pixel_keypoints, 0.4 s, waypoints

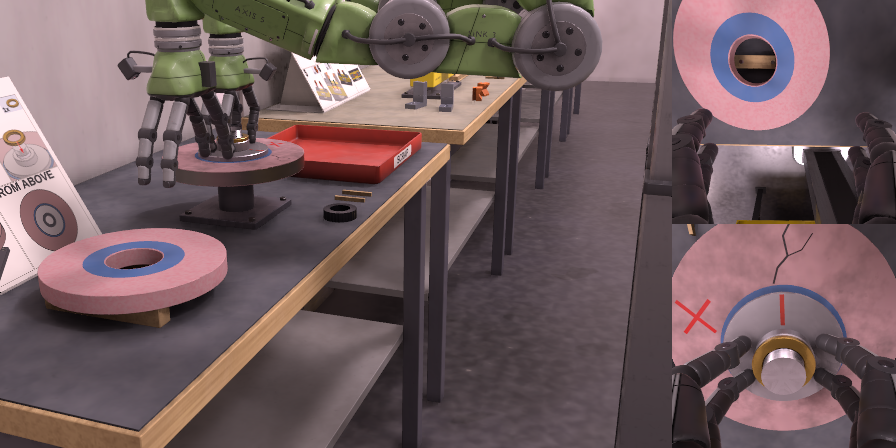R -183 -148 1373, 2 95 32, -37 31 -88, 58, tips 18 -37 147, 18 37 147, -18 37 146, -18 -37 147. L -199 -83 1046, 2 94 33, 37 -31 88, 126, tips 18 74 147, 18 -74 147, -18 -74 147, -18 74 147. Base. Camera 439, -2 -95 -33

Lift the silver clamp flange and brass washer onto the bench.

R392271499403370490389378509t500516497i500479496m500479496r500521495 L345272500 B500500500
